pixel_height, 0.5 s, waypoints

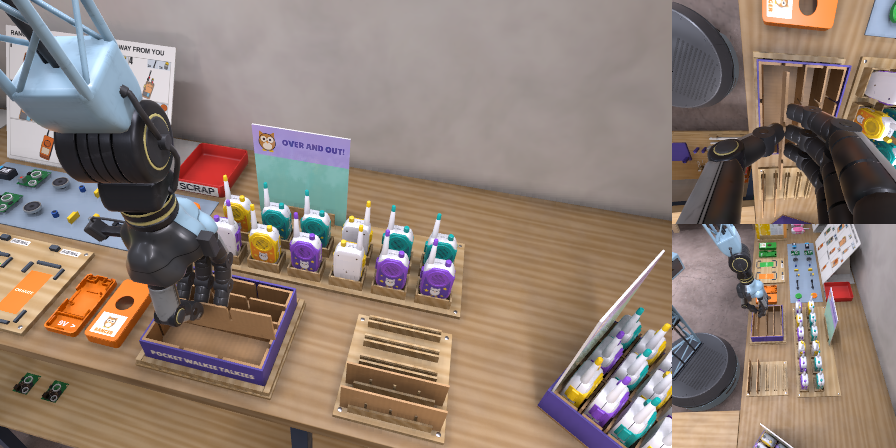R -182 527 414, 9 99 8, 23 -10 97, 0, tips 0 -11 175, 30 9 177, 0 9 177, -30 9 178. Camera 650, 2 67 74, 100 -3 0

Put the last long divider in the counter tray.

R191302115500500501500t500525486i500487494m500486494r500486494
